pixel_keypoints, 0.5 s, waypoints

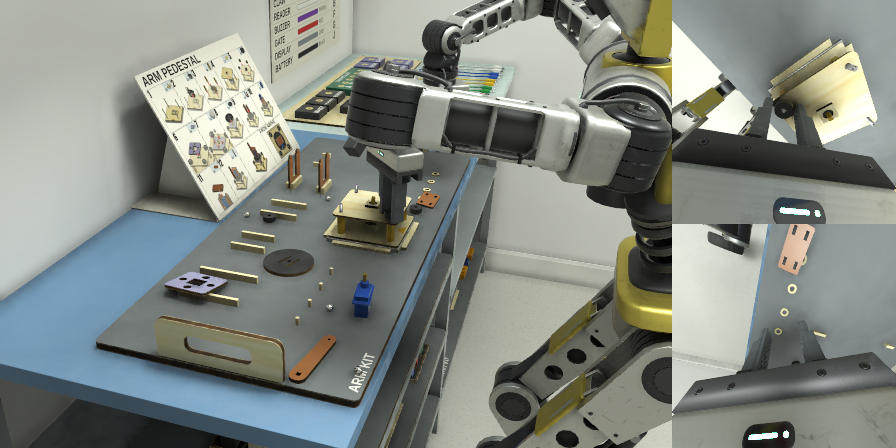R 202 -168 1442, -1 90 44, -98 8 -19, 38. L 94 -22 1197, -1 90 44, -40 -41 82, 31. Base. Camera 588, 1 -90 -44

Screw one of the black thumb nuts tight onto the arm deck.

R601289500610374500584377500 L557378499539478482569478518 B500500500
